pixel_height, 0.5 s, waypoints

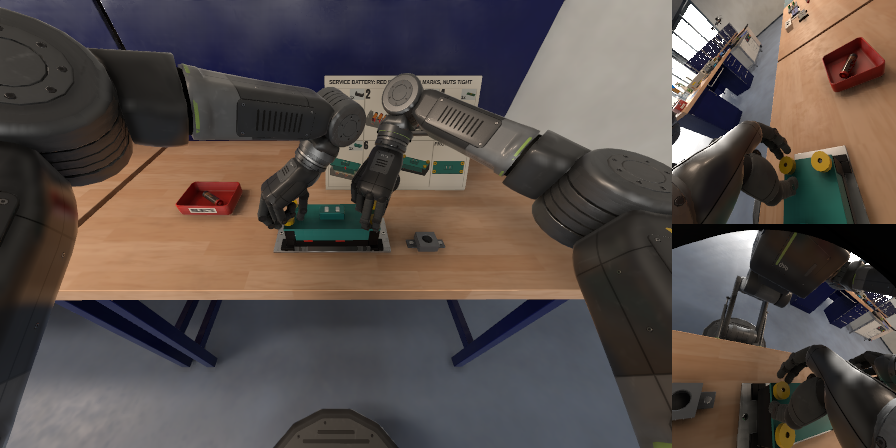R 87 328 342, 0 100 0, -49 -1 -87, 34, tips 15 22 124, 24 71 125, 6 71 125, -10 40 66, -22 39 60. L -101 329 342, 0 100 0, 92 0 38, 34, tips 15 -22 124, 24 -71 125, 7 -71 125, -10 -40 66, -21 -39 59. Base. Head 0 36. Camera 413, 0 71 70, 100 0 0

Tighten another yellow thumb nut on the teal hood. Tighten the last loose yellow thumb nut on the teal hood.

R375217084500500500491t500505500i500495500m500496500l500500500 L287217084500500500493t500496500i500503500m500504500r500500500l500500500 B500500500
